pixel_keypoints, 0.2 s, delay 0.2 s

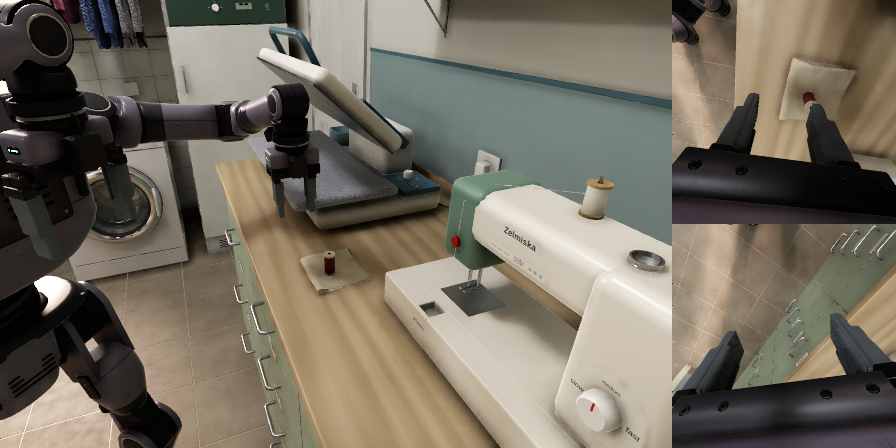R -296 3 499, 2 89 46, 41 -43 81, 94. L -82 -34 844, 2 89 45, 93 -18 32, 52. Camera 511, -1 -89 -46

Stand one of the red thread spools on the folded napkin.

done
